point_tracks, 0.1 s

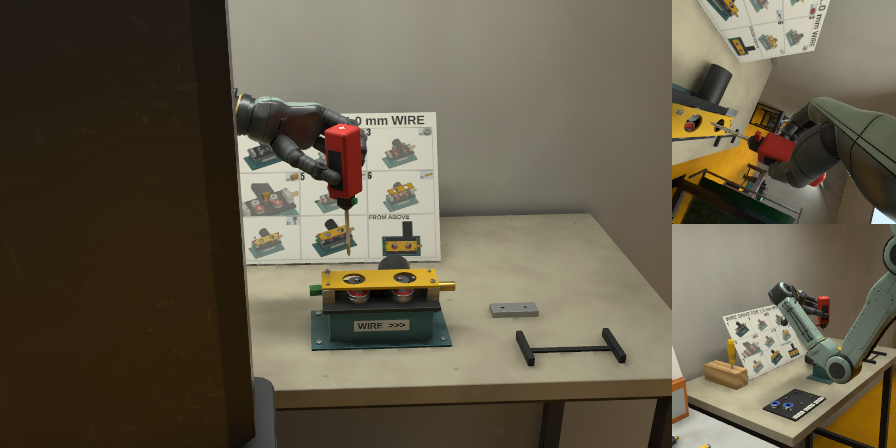R 11 -85 1182, 73 58 -36, 62 -33 72, 36, tips 21 27 149, 28 82 150, 5 81 149, -16 81 145. Base. Camera 699, -1 -91 -42
0: (287.6, 127.5, 1.226)
1: (330.9, 173.6, 1.162)
2: (352.7, 163.8, 1.202)
3: (0.021, 0.027, 0.149)
4: (0.028, 0.082, 0.150)
5: (0.005, 0.081, 0.149)
6: (-0.016, 0.081, 0.145)
base: (0.000, 0.000, 0.000)

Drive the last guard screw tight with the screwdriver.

0: (272.3, 128.5, 1.232)
1: (317.2, 173.1, 1.174)
2: (333.6, 166.0, 1.203)
3: (0.022, 0.062, 0.137)
4: (0.028, 0.063, 0.145)
5: (0.006, 0.073, 0.146)
6: (-0.016, 0.076, 0.144)
